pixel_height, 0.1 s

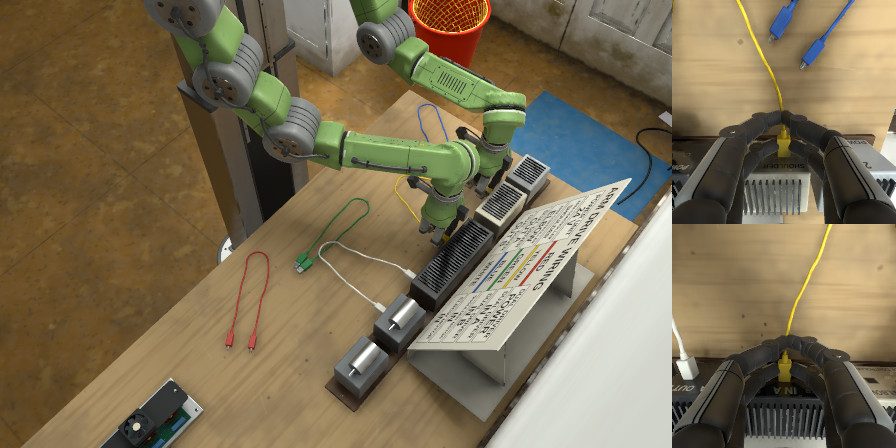R 187 1190 708, -1 100 0, 63 1 78, 0, tips 18 0 145, 18 8 147, -18 13 145, -18 -12 145. L 298 1190 834, -1 100 1, 69 0 72, 0, tips 19 1 146, 18 -7 147, -18 -12 146, -18 13 145. Base. Camera 1240, -3 85 52, 100 3 0

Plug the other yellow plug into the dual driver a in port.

R436231050t500520485i500464474m500466479r500534479 L480183049500500500501t499478484i500535475m500534479r500467480 B500500500
